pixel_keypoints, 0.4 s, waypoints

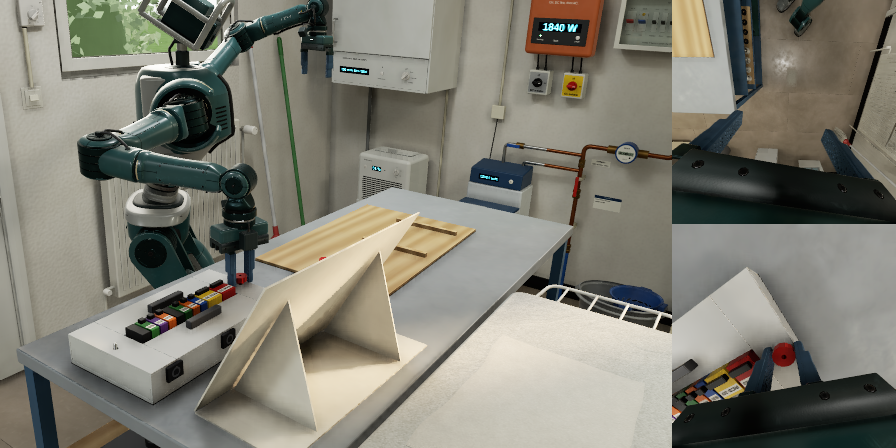R -199 112 1296, -4 94 33, 78 -18 60, 29. L -67 -516 2116, -4 94 33, -70 -26 67, 110. Base. Camera 624, 4 -94 -34

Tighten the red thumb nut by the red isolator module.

R403498500395582503414576497 L480218500467270500493276500 B500500500
